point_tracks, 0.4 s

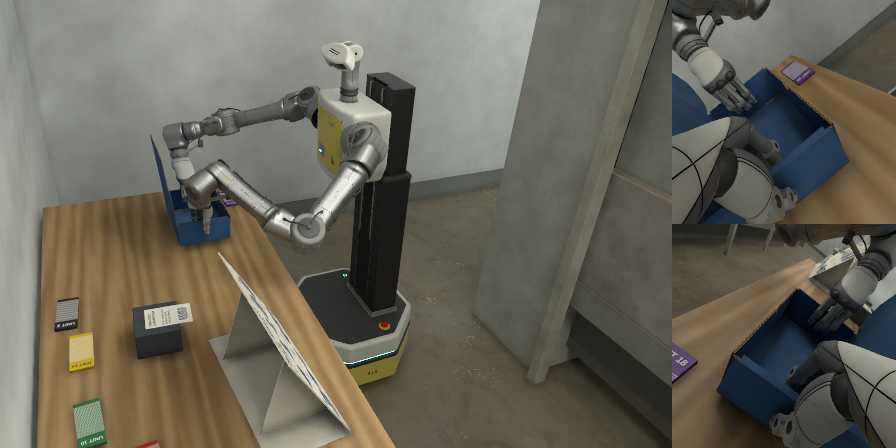R -525 -95 2022, -7 84 54, 41 52 -75, 4, tips 17 41 133, 24 61 135, 7 61 134, -11 61 131. L -427 21 1827, -2 89 46, 34 44 -83, 4, tips 18 -44 132, 25 -64 135, 6 -63 134, -11 -62 131. Base. Camera 1009, 5 -86 -50
0: (187.6, 167.4, 1.957)
1: (189.4, 195.3, 2.031)
2: (190.9, 198.4, 2.013)
3: (0.017, 0.041, 0.133)
4: (0.024, 0.061, 0.135)
5: (0.007, 0.061, 0.134)
6: (-0.011, 0.061, 0.131)
10: (201.7, 196.1, 1.772)
11: (205.3, 231.2, 1.817)
12: (204.3, 227.9, 1.836)
13: (0.018, -0.044, 0.132)
14: (0.025, -0.064, 0.135)
15: (0.006, -0.063, 0.134)
16: (-0.011, -0.062, 0.131)
base: (0.000, 0.000, 0.000)

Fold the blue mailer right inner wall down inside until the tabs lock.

0: (187.8, 169.9, 1.963)
1: (189.7, 197.9, 2.036)
2: (190.9, 200.6, 2.020)
3: (0.020, 0.071, 0.119)
4: (0.022, 0.043, 0.127)
5: (0.006, 0.054, 0.130)
6: (-0.011, 0.058, 0.129)
10: (201.8, 199.3, 1.778)
11: (205.4, 233.9, 1.824)
12: (204.5, 231.1, 1.841)
13: (0.018, -0.071, 0.119)
14: (0.023, -0.047, 0.127)
15: (0.006, -0.056, 0.130)
16: (-0.011, -0.060, 0.130)
